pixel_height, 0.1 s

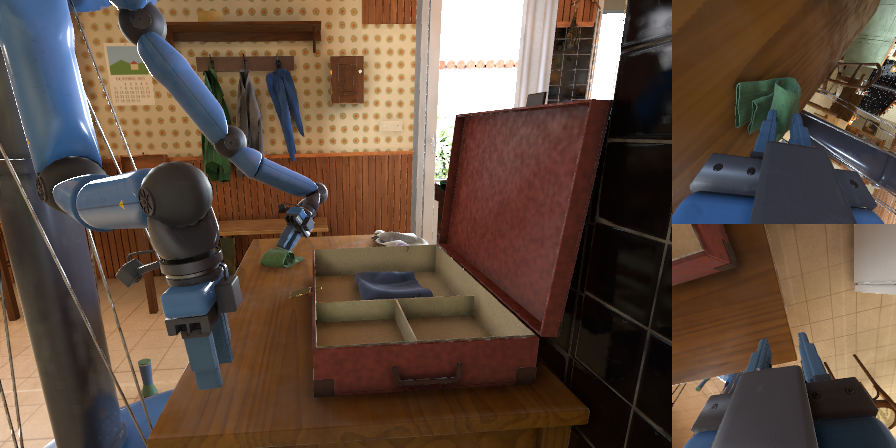R -161 289 418, 9 100 0, 0 0 -100, 40. L -166 342 1089, -43 62 -66, -34 -79 -52, 22. Base. Camera 388, -1 24 97, 100 2 0

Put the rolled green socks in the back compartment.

R214364100 L285244050501500500500 B500500500
